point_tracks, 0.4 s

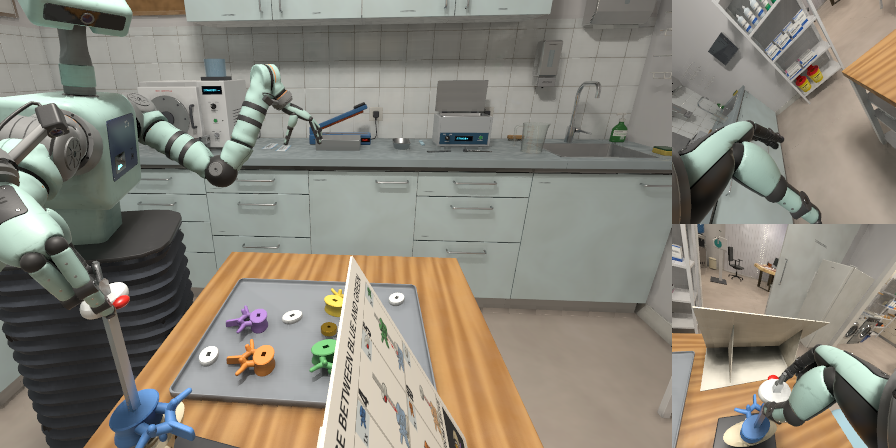R -206 62 333, 32 75 58, 63 29 -72, 18, tips 12 18 104, 12 60 105, 5 37 56. L -100 -247 1146, 1 93 37, -98 8 -17, 81, tips 13 10 103, 18 -89 104, 3 -90 105. Base. Camera 1305, -1 -93 -37
0: (-21.1, 183.4, 0.262)
1: (94.3, 285.7, 0.346)
2: (102.4, 304.6, 0.319)
3: (0.012, 0.018, 0.104)
4: (0.012, 0.060, 0.105)
5: (0.005, 0.037, 0.056)
10: (300.1, 98.5, 1.101)
11: (284.9, 141.2, 1.138)
12: (318.4, 139.8, 1.155)
13: (0.013, 0.010, 0.103)
14: (0.018, -0.089, 0.104)
15: (0.003, -0.090, 0.105)
base: (0.000, 0.000, 0.000)

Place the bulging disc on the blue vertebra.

0: (-15.1, 198.3, 0.267)
1: (98.7, 299.4, 0.345)
2: (103.7, 311.4, 0.328)
3: (0.011, 0.022, 0.104)
4: (0.014, 0.053, 0.104)
5: (0.005, 0.037, 0.057)
10: (300.1, 98.5, 1.102)
11: (284.9, 141.2, 1.138)
12: (318.4, 139.9, 1.155)
